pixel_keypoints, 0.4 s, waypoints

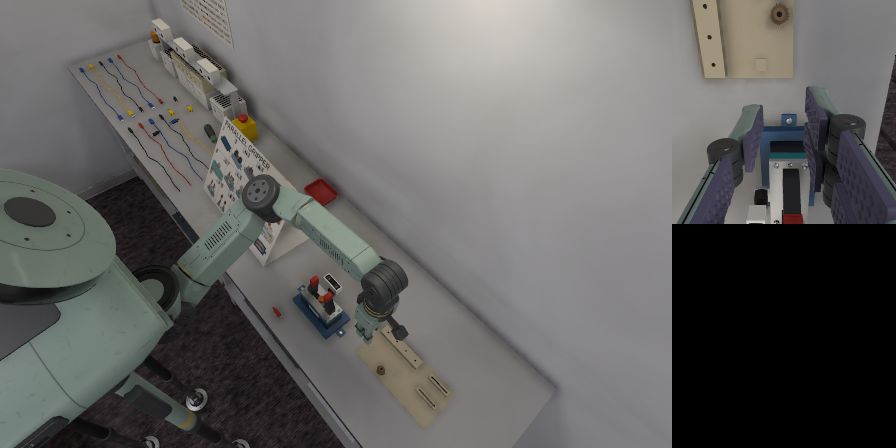R 84 258 939, -4 59 81, -76 50 -40, 28. Base. Camera 1094, 3 -59 -81

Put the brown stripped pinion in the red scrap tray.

R557663506556682503544697507 B500500500
